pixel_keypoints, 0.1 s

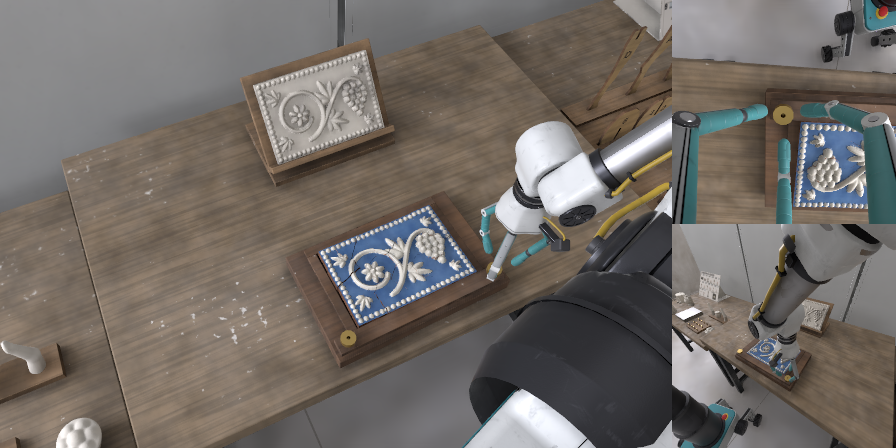R 294 66 1038, 0 55 84, -100 -1 1, 43, tips 0 -28 199, 24 14 200, -24 14 199. Base. Camera 997, 0 -55 -84

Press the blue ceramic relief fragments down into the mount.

R678497501680552500642551500t500499500i500500499m499500500 B500500500
